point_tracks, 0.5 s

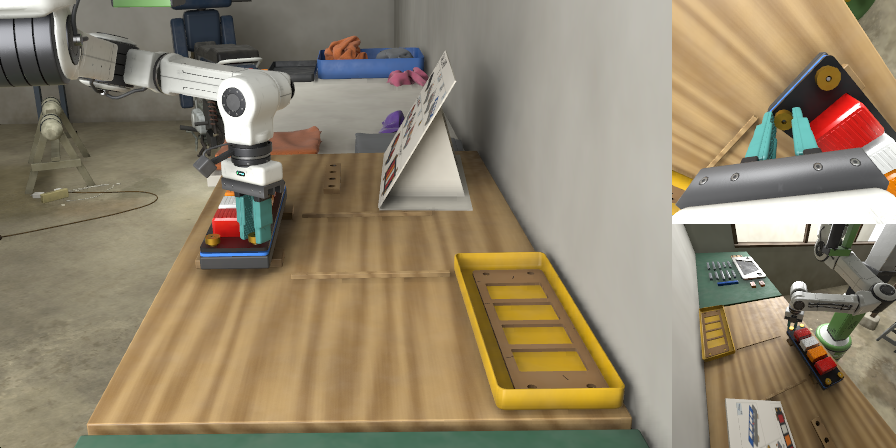R -133 14 1295, 2 94 34, -79 -19 59, 25. Base. Camera 533, -3 -94 -35
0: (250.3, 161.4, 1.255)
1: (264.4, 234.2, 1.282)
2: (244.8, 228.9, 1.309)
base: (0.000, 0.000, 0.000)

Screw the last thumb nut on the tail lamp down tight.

0: (249.6, 161.2, 1.254)
1: (252.2, 233.2, 1.286)
2: (256.8, 229.1, 1.304)
